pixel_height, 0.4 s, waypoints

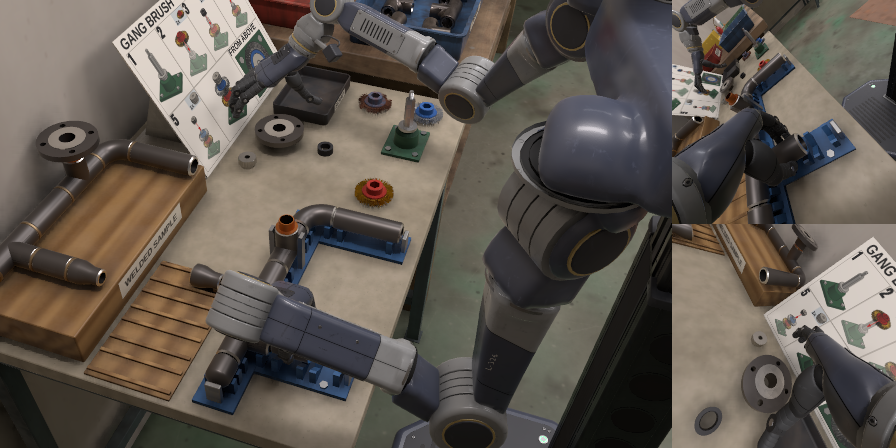R -98 810 1158, 0 100 0, -96 0 -28, 96, tips 15 -36 106, 21 130 107, 4 130 108, -13 125 108, -31 123 86. L -42 827 610, 0 100 0, -31 0 -95, 32, tips 16 -23 124, 24 -71 125, 7 -71 125, -10 -43 56, -22 -42 51. Base. Camera 880, 2 69 72, 100 -2 0

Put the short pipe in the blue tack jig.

R277116059500499500500t500512510i500491507m500492506r500495506l503493507 L292343048500499501485t502475492i499512497m499511496r500500500l500500500
